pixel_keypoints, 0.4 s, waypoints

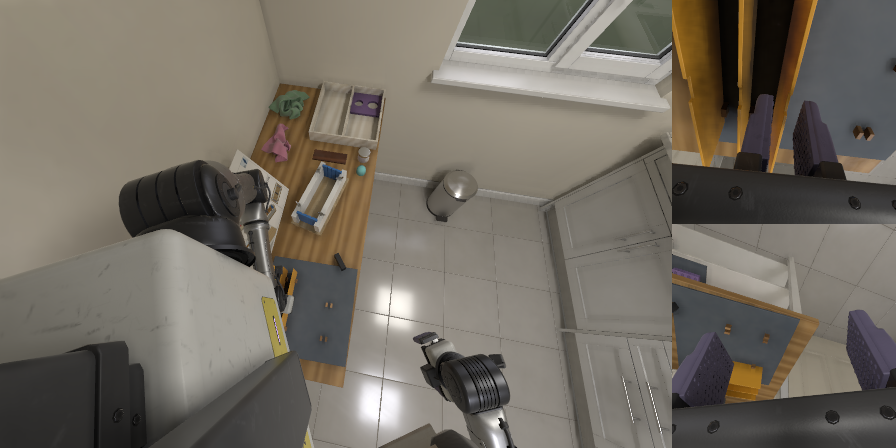R 229 326 535, 0 36 93, 34 88 -34, 94. L -184 276 782, 0 36 93, 99 15 -6, 20. Base. Head 70 69. Camera 1807, 0 -36 -93

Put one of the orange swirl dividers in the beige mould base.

R620721500 L441615548 B500500500
